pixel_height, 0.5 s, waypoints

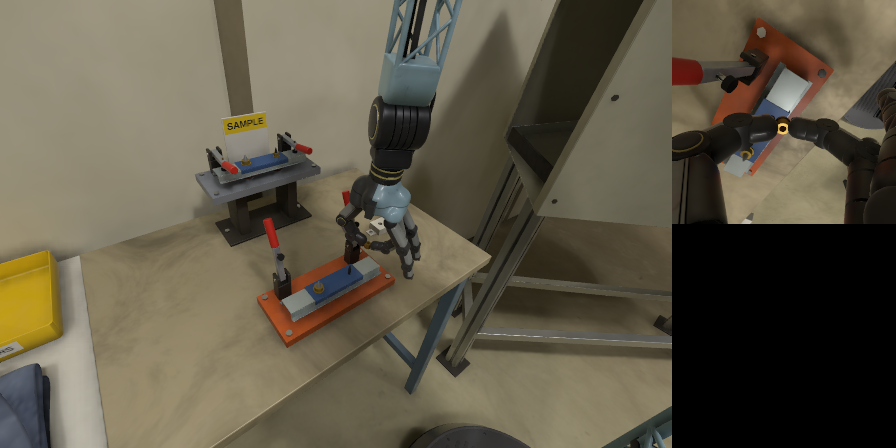R 96 455 511, -5 100 4, 90 6 -42, 9, tips 0 -18 158, 30 101 173, 0 14 160, -30 101 173. Base. Camera 583, 3 62 79, 100 -5 0

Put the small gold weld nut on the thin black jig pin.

R350262092496503492491t500502499i500499501m500495497r500499500 B500500500
